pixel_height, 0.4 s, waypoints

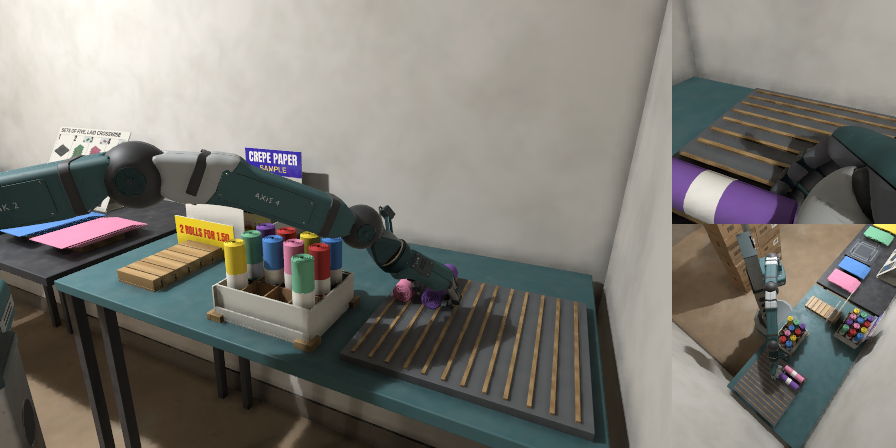R 194 405 756, 22 81 54, 89 7 -46, 33, tips 15 22 124, 21 70 125, 4 71 125. Base. Camera 432, 0 32 95, 100 0 0

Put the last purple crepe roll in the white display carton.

R411226173474474489485t501518496i499488497m500493498
